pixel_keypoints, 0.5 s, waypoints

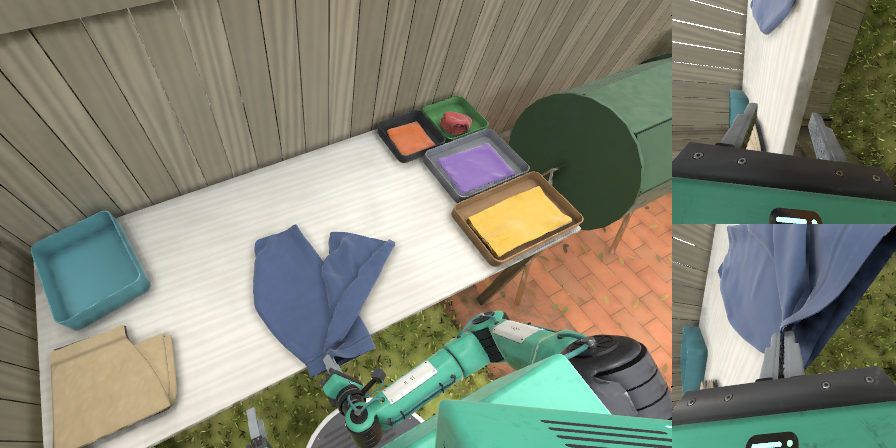R -17 371 969, -38 -35 86, 69 51 51, 3. L -201 490 897, -37 -56 74, 14 76 64, 62. Base. Camera 1067, 2 -53 -85

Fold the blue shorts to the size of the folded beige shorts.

R499781505479721496482723494 L430861500424799497415781503 B500500500
